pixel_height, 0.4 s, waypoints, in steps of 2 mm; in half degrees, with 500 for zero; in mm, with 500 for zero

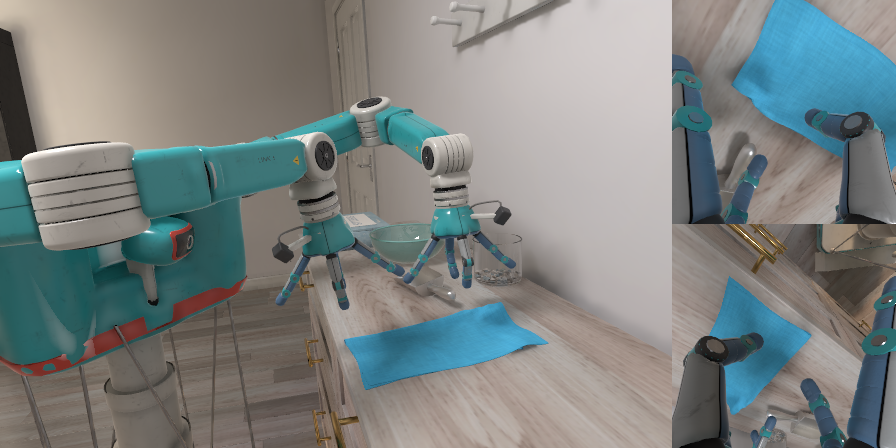R -12 242 657, 16 98 9, -4 -8 100, 52, tips 0 -34 124, 96 0 109, 0 32 123, -94 0 110. L 197 266 752, 6 100 -8, 4 -8 -100, 53, tips 0 34 123, 92 0 112, 0 -32 123, -93 0 112. Camera 1215, -2 20 98, 100 9 0

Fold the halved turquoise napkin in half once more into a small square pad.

R317278512502527503513t500495500i501500499m500507500r497500498 L461262494494527494513t500506500i503500497m500493500r497500497
